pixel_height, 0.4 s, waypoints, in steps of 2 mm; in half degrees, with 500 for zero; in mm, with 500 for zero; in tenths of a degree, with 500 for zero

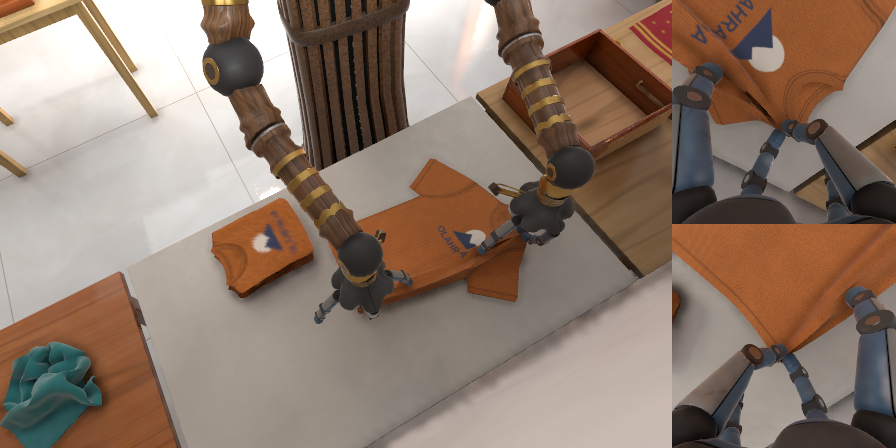R -7 1013 274, 1 100 -3, 38 -3 -93, 0, tips 0 -8 179, 115 0 177, 0 11 179, -116 0 177. L 395 1012 438, 1 100 -2, -38 3 93, 0, tips 0 9 179, 115 0 177, 0 -10 179, -115 0 177. Base. Camera 1855, -7 90 42, 100 7 0

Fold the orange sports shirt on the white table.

R366299436497500499500t500524483i501500500m500466476r500500500 L532229436497500499500t500475483i500500500m500534474r500500500
